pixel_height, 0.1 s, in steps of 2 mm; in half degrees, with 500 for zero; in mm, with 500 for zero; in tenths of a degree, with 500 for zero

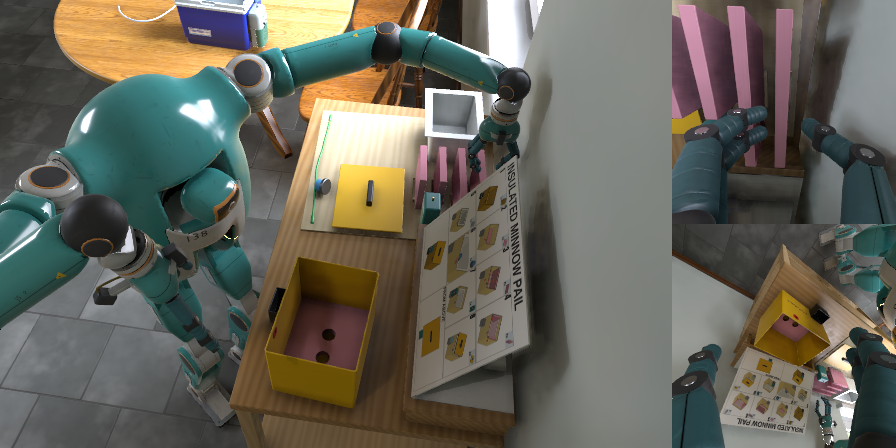R -209 719 441, 28 95 14, -46 0 89, 126, tips 0 -75 146, 12 74 147, -12 74 147. L 375 952 976, 0 100 0, 99 0 -12, 34, tips 0 26 145, 12 -25 147, -12 -25 147. Base. Camera 1942, 0 77 64, 100 0 0

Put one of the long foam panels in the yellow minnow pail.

R193302612 L485170484500499500499t500500500i500500500m500499500 B500500500
